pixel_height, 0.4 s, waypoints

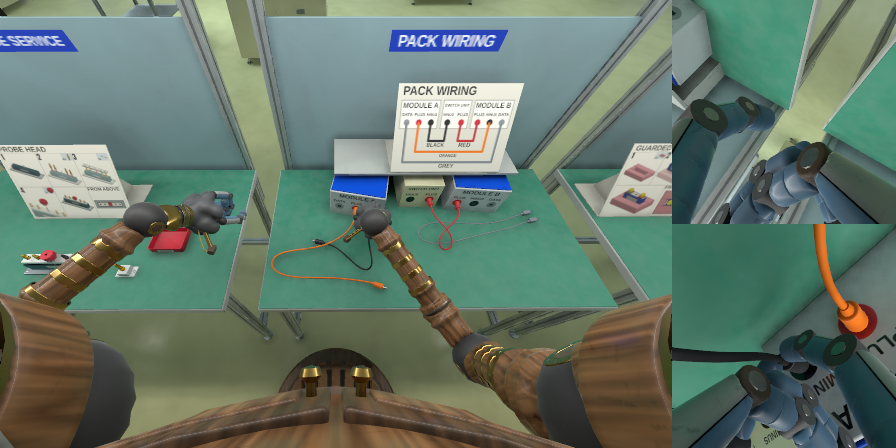R 143 814 570, 12 79 60, 15 -61 78, 0, tips 0 35 114, 12 -4 178, 0 -8 139, -11 -4 177. L -337 673 506, 36 70 62, -35 72 -60, 0, tips 0 -35 115, 25 0 179, 0 8 139, -25 0 179. Base. Head 0 56. Camera 878, 0 83 56, 100 0 0

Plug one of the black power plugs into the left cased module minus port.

R372215066501500500500t500499507i486504492m500492488r513505492 L234209206t500501506i499500500m500508488r499500500 B500500500
